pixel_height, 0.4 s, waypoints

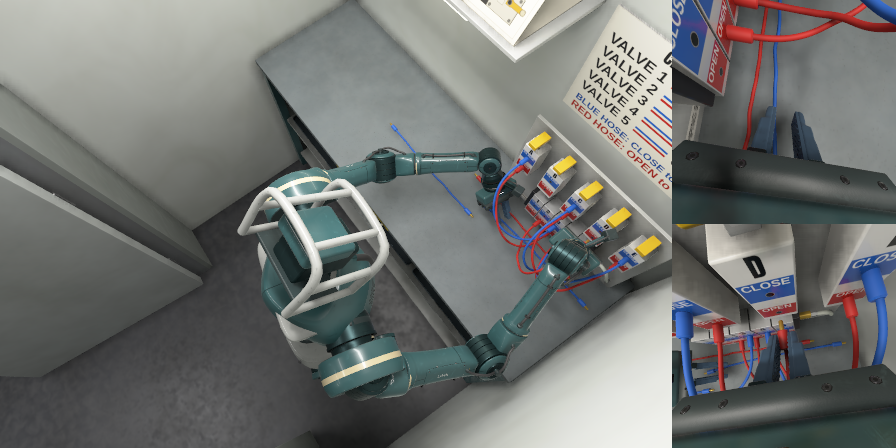R 475 1160 332, 48 81 34, 58 -1 -81, 11. L 343 1345 485, 28 82 -51, -87 0 -49, 21. Base. Camera 1393, -12 93 34, 99 12 0

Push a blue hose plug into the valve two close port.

R580245233500500500489 B500500500
